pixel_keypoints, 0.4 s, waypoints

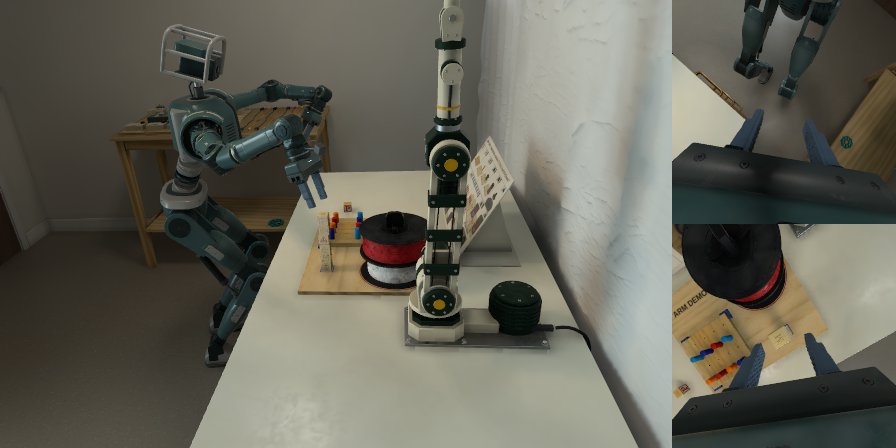R -52 -68 1410, 35 90 26, -44 41 -80, 56. L -153 -387 2273, -47 87 17, -40 -38 83, 56. Base. Camera 786, -6 -90 -44

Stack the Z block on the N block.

R463399507486458488462469506 L477332500 B500500500
